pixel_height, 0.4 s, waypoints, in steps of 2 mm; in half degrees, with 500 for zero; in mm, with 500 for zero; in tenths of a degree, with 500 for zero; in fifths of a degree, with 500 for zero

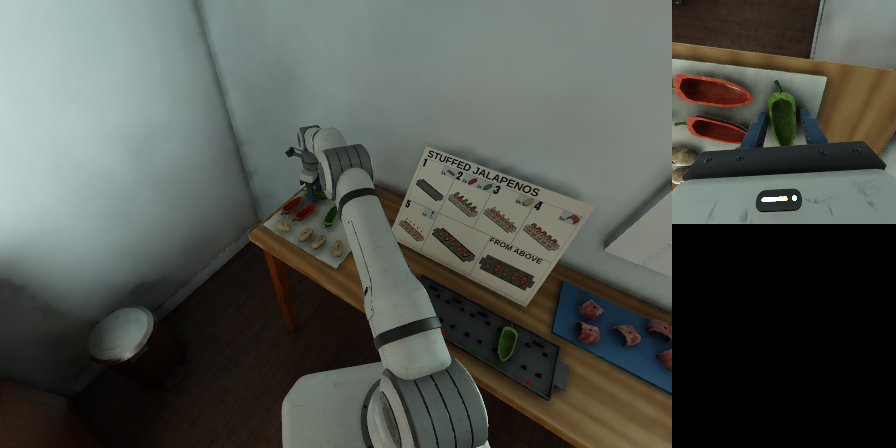R -76 721 787, 0 100 -1, 40 0 92, 47. Base. Head -9 48. Camera 1568, 0 75 66, 100 0 0

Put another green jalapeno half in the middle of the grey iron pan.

R314192423 B500500500
